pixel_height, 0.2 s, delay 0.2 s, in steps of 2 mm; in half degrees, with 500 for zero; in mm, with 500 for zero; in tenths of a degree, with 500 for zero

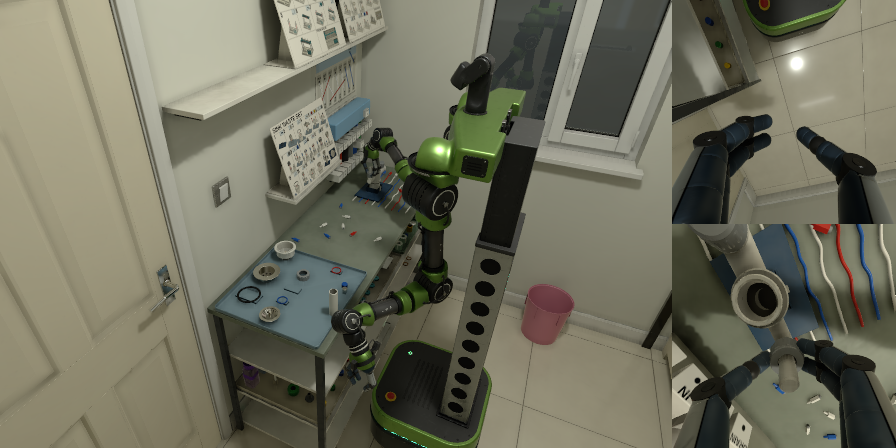R 177 1054 2043, 0 100 -1, 68 -1 -74, 26, tips 0 -21 144, 12 22 146, -12 23 146. L 81 1216 896, 0 100 0, 68 0 -73, 26, tips 0 22 146, 12 -21 146, -12 -21 146. Base. Camera 1980, 0 56 83, 100 0 0

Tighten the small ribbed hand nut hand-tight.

R369171464501508500485t500511497i500489497m500489497 L360382382500500500499i500500500m500500500 B500500500
